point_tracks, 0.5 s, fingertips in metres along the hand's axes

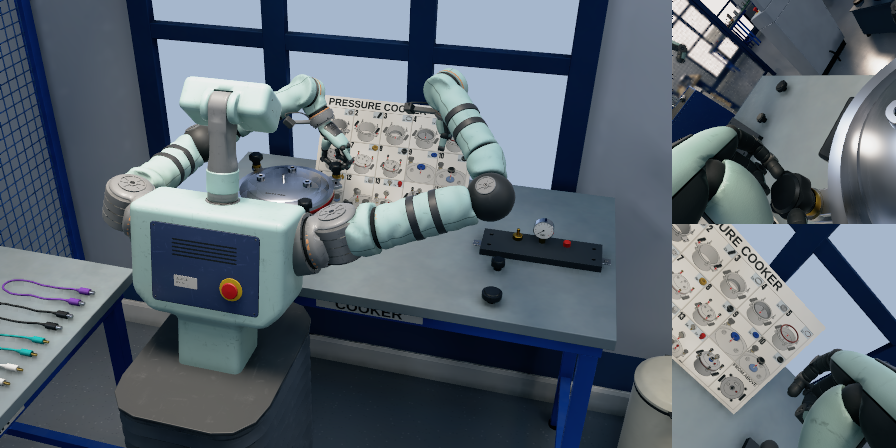R 250 -180 1793, 1 85 52, 33 -50 80, 28, tips 13 11 90, 13 67 91, 5 36 62. L 3 -140 1946, 1 85 53, -82 -29 49, 19, tips 14 -16 91, 14 -59 92, 6 -37 56. Base. Camera 1924, -1 -85 -52
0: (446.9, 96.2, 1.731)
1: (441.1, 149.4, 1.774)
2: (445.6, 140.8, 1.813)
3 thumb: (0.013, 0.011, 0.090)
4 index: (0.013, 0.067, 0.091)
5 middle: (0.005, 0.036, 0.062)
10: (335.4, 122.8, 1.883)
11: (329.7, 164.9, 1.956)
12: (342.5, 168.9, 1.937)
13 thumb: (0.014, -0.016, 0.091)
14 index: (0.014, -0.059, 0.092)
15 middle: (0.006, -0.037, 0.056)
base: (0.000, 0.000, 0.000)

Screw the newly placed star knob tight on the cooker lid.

0: (447.1, 96.2, 1.731)
1: (441.2, 149.4, 1.774)
2: (445.7, 140.8, 1.812)
10: (335.8, 123.0, 1.884)
11: (332.8, 165.6, 1.953)
12: (339.7, 168.6, 1.939)
13 thumb: (0.015, -0.033, 0.085)
14 index: (0.017, -0.041, 0.082)
15 middle: (0.006, -0.038, 0.052)
